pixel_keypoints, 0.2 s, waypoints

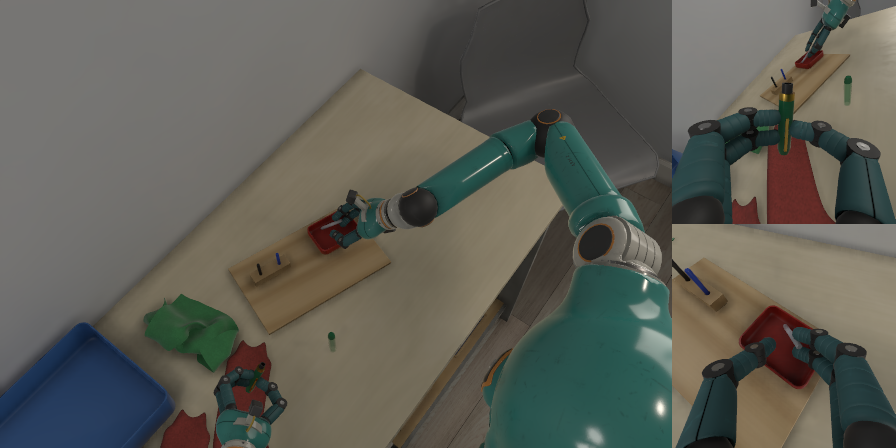R 6 6 1423, -63 15 76, 34 -83 45, 18, tips 0 -18 146, 12 17 146, -12 17 146. L -142 266 1166, 6 -61 79, 91 36 21, 7, tips 0 14 129, 12 -11 130, -12 -11 130. Base. Camera 2010, -4 -54 -84

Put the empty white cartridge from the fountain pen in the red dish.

R540489499500515498506490500t500497500i500502500m500502500 L407813500423728499413722501t500488493i500510494m500511494 B500500500
